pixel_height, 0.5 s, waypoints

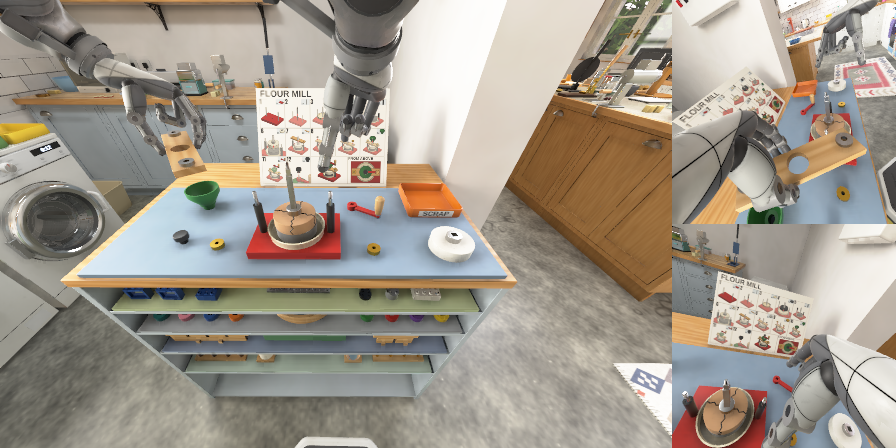R -3 133 362, -27 96 11, 35 -1 94, 71, tips 9 -9 134, 16 111 135, 7 47 80, -11 43 71. L -309 158 441, 16 97 -21, -82 1 -57, 43, tips 14 -20 134, 25 -79 135, 6 -79 135, -11 -47 60. Camera 381, 0 63 77, 100 0 0

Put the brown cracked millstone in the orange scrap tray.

R308143248509534512499t500501500i500499500m500500499r500500499 L176143223500500500485t501483496i500509498m500509498r500501500
